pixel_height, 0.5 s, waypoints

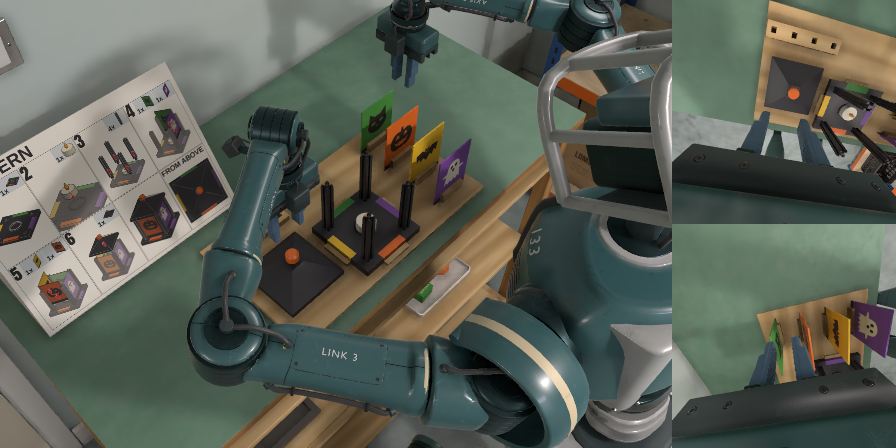R 122 873 1038, 0 100 0, 71 0 -70, 22. L -87 863 670, 0 100 1, 71 0 71, 40. Base. Camera 1050, -1 79 61, 100 1 0

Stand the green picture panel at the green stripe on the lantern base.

R378092149500500500500 L260256191499500500500 B500500500
